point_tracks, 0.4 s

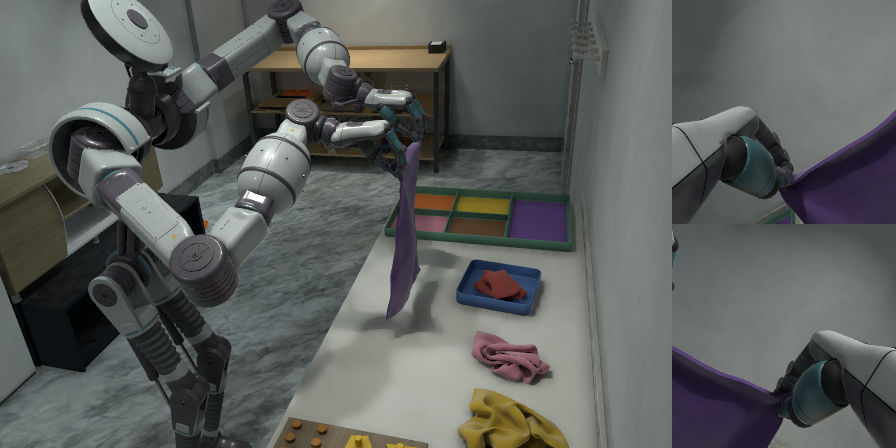R 147 -135 1455, 61 76 21, 74 -45 -50, 0, tips 20 49 153, 31 64 155, 5 61 154. L 217 -241 1664, 54 80 25, -79 39 47, 0, tips 24 -58 151, 30 -67 153, 6 -61 154. Base. Camera 1024, -7 -89 -45
0: (366.5, 126.3, 1.430)
1: (393.3, 168.6, 1.460)
2: (399.9, 164.4, 1.450)
3: (0.020, 0.049, 0.153)
4: (0.031, 0.064, 0.155)
5: (0.005, 0.061, 0.154)
10: (391.7, 96.9, 1.634)
11: (411.4, 136.2, 1.668)
12: (417.7, 132.8, 1.659)
13: (0.024, -0.058, 0.151)
14: (0.030, -0.067, 0.153)
15: (0.006, -0.061, 0.154)
base: (0.000, 0.000, 0.000)

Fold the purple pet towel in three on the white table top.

0: (367.0, 132.6, 1.437)
1: (393.7, 174.5, 1.466)
2: (400.3, 170.4, 1.457)
3: (0.025, 0.081, 0.138)
4: (0.028, 0.042, 0.145)
5: (0.007, 0.050, 0.148)
10: (391.7, 99.2, 1.636)
11: (411.5, 138.3, 1.670)
12: (417.7, 135.0, 1.661)
13: (0.025, -0.081, 0.140)
14: (0.030, -0.054, 0.146)
15: (0.007, -0.053, 0.149)
